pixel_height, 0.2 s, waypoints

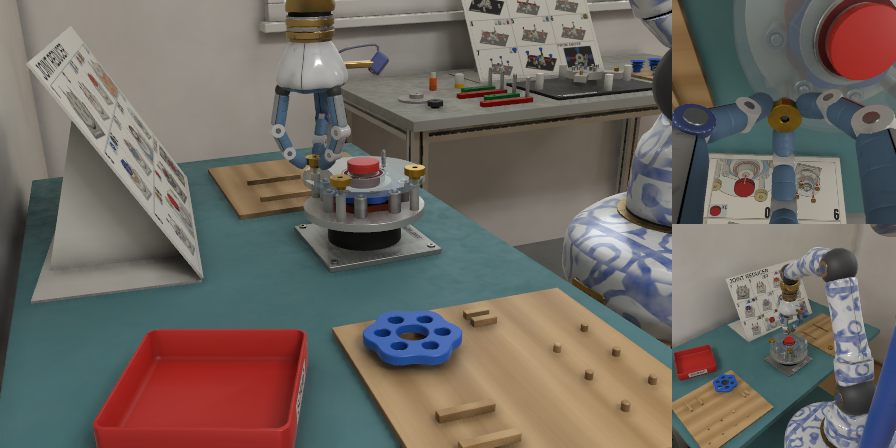R -35 250 904, -1 100 0, -24 0 -97, 20, tips 0 -17 146, 16 10 146, -15 8 146. Base. Camera 361, -1 36 93, 100 3 0

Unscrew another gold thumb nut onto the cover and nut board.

R313156111501440501485t500514494i484489491m517490490 B500500500
